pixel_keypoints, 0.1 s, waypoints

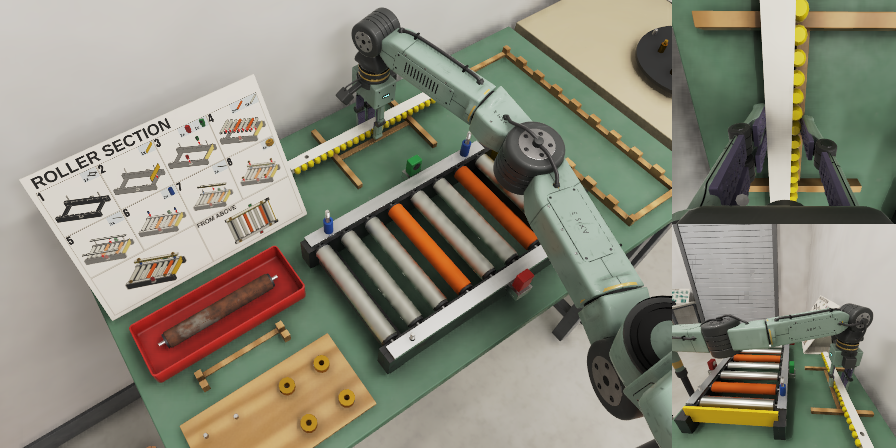R 78 -218 1252, 2 55 84, 55 69 -46, 34. Base. Camera 1815, -2 -55 -84

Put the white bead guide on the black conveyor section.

R544267448536324450547341454 B500501500
